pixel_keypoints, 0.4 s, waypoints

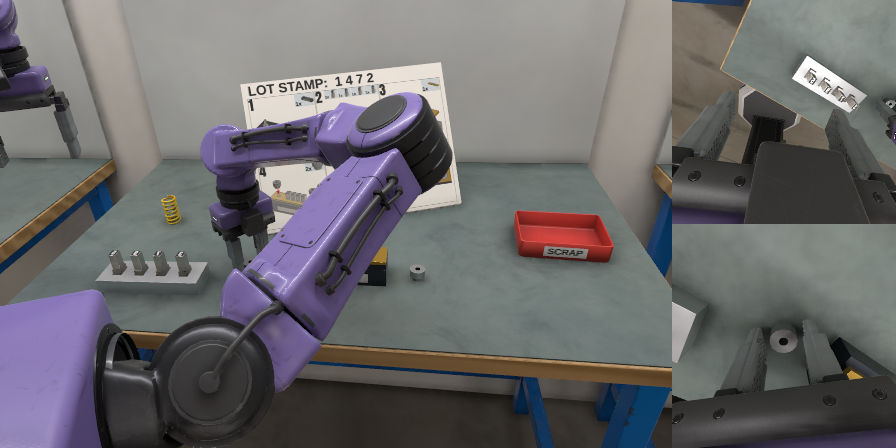R -151 66 871, 6 86 52, 80 -35 49, 38. L -459 -110 754, 6 85 52, 97 -17 19, 94. Camera 519, -5 -85 -52

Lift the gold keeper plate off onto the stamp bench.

R403413457398516464430502455 L172275500
